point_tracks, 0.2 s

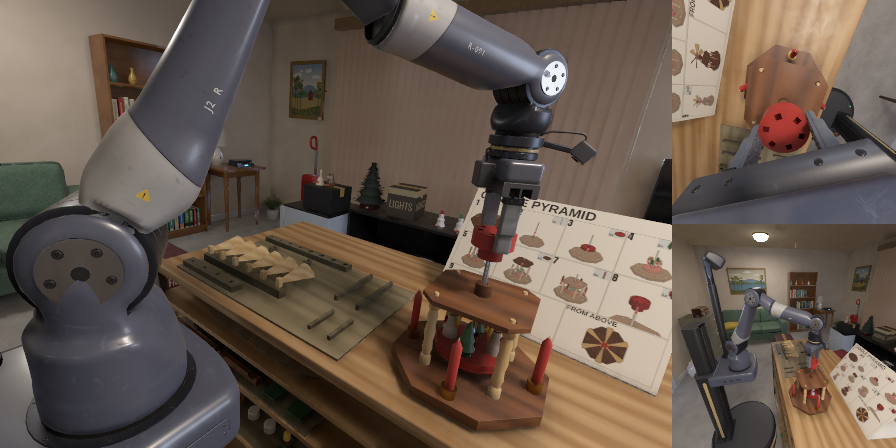R 243 21 517, -7 95 29, -12 28 -95, 61. Base. Camera 1287, 7 -95 -30
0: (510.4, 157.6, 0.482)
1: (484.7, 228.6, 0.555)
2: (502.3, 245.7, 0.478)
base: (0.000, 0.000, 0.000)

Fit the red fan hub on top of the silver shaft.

0: (509.2, 160.8, 0.483)
1: (484.4, 231.7, 0.554)
2: (500.5, 247.8, 0.483)
